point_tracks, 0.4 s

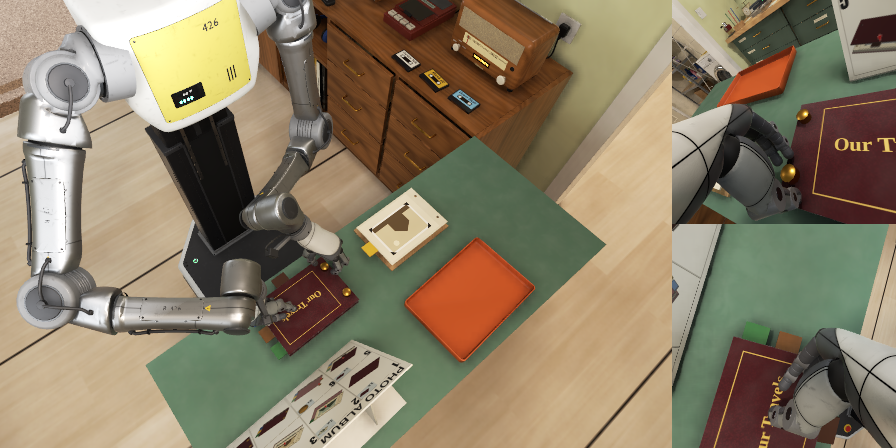R -121 215 1085, 66 15 73, -67 55 49, 11, tips 15 31 134, 16 70 135, 7 47 80, -11 44 72. L -30 107 1157, -1 49 87, -97 -20 10, 36, tips 14 -25 134, 26 -76 135, 7 -76 135, -11 -44 66. Base. Camera 1108, 1 -49 -87
0: (245.3, 311.5, 0.997)
1: (289.3, 308.6, 1.078)
2: (281.5, 314.4, 1.093)
3: (0.015, 0.031, 0.134)
4: (0.016, 0.070, 0.135)
5: (0.007, 0.047, 0.080)
6: (-0.011, 0.044, 0.072)
10: (323.1, 243.4, 1.052)
11: (313.2, 262.0, 1.159)
12: (334.0, 266.5, 1.154)
13: (0.014, -0.025, 0.134)
14: (0.026, -0.076, 0.135)
15: (0.007, -0.076, 0.135)
16: (-0.011, -0.044, 0.066)
base: (0.000, 0.000, 0.000)

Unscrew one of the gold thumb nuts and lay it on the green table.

0: (244.8, 312.6, 1.002)
1: (290.1, 308.5, 1.080)
2: (278.9, 316.6, 1.102)
3: (0.016, 0.031, 0.134)
4: (0.012, 0.096, 0.137)
10: (323.3, 243.7, 1.051)
11: (314.0, 260.3, 1.161)
12: (333.7, 268.7, 1.150)
13: (0.014, -0.024, 0.134)
14: (0.026, -0.078, 0.135)
15: (0.007, -0.078, 0.135)
16: (-0.011, -0.043, 0.070)
